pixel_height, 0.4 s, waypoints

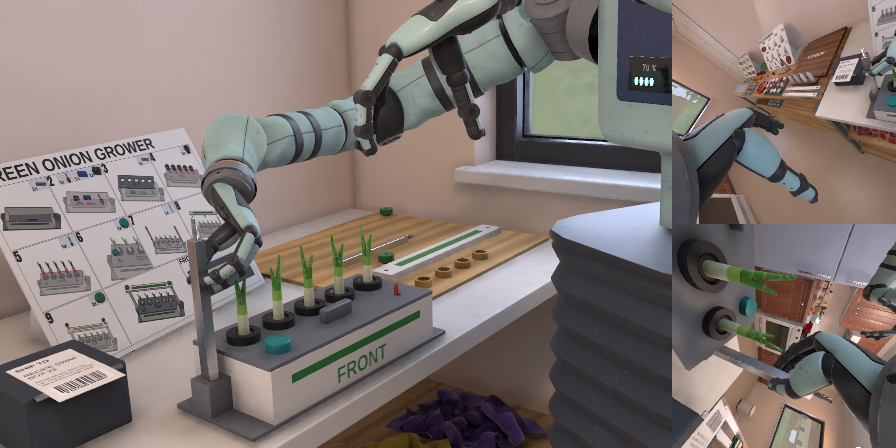R -155 258 805, -55 59 -59, 74 1 -67, 12, tips 12 28 105, 19 52 105, 6 52 105. L 65 86 623, 0 100 0, 93 0 38, 81, tips 13 10 103, 18 -89 104, 3 -90 105. Base. Camera 421, -1 25 97, 100 5 0

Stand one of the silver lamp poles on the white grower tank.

R203278162500500500516t501490500i501508500m500508500 L421133334 B500500500
